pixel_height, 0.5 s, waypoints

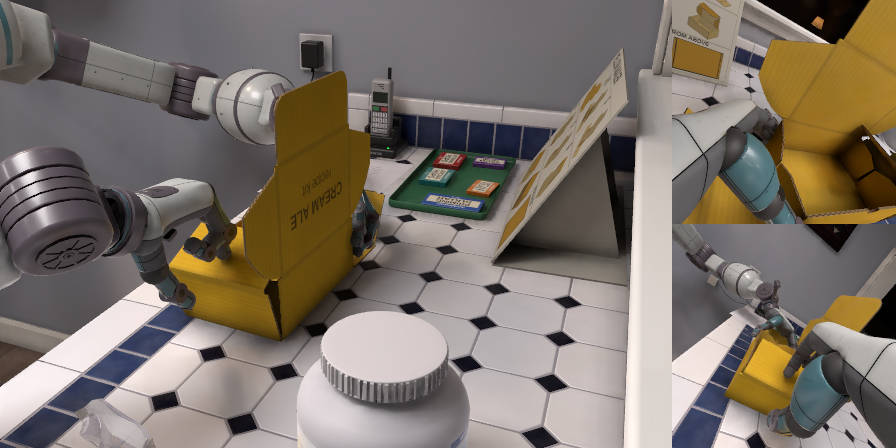R -156 370 699, 21 91 36, 46 -42 78, 35, tips 22 20 153, 21 96 154, 9 55 93. L -41 422 927, -36 56 -75, -92 -8 38, 119, tips 21 22 146, 29 -137 149, 6 -135 151. Base. Camera 474, 0 41 91, 100 0 0

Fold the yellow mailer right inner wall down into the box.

R230253099496500502501t500500500i500501500m499500500 L309229051500500500500t499497501i499506502m500503500 B500500500
